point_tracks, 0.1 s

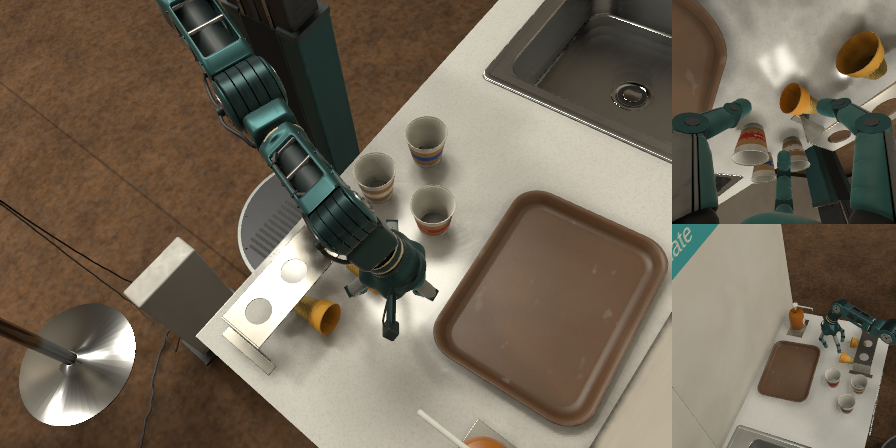R 87 77 875, 8 19 98, -84 -51 17, 84, tips 0 -50 153, 43 25 153, -43 25 153. Camera 1830, -17 -48 -86
0: (391.1, 262.4, 0.758)
1: (417.7, 288.7, 0.866)
2: (361.6, 254.4, 0.884)
3: (0.000, -0.050, 0.153)
4: (0.043, 0.025, 0.153)
5: (-0.043, 0.025, 0.153)

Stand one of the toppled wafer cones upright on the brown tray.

0: (392.2, 267.8, 0.773)
1: (418.3, 293.0, 0.882)
2: (363.1, 259.2, 0.899)
4: (0.043, 0.026, 0.153)
5: (-0.043, 0.026, 0.153)
